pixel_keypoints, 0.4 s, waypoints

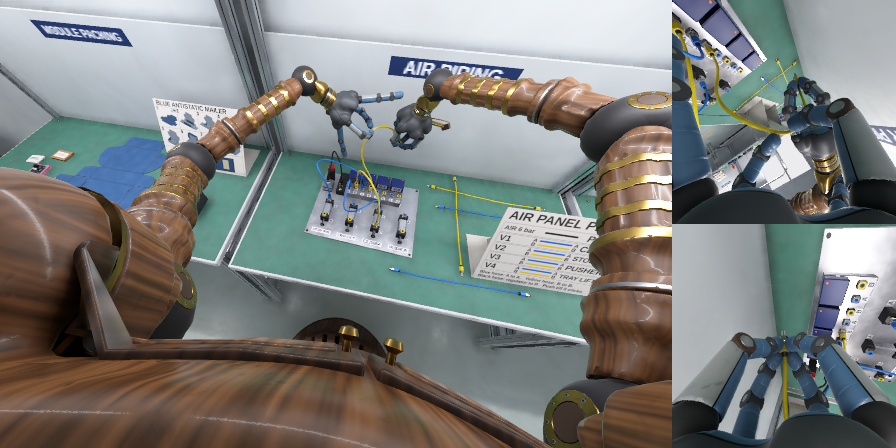R 260 -333 921, -11 21 97, -85 48 -20, 10, tips 0 -14 178, 15 0 178, 1 15 178, -14 0 178. L 133 -344 836, 82 35 46, 4 -83 55, 20, tips 0 20 163, 146 0 157, 0 -20 163, -145 0 159. Base. Camera 870, 0 -50 -87

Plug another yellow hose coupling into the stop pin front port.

R565336387555365402551365407t500516490i474499483m499477485r524502485 L489305437517334444517341449t500500500i500500500m500499500r498500498 B500500500
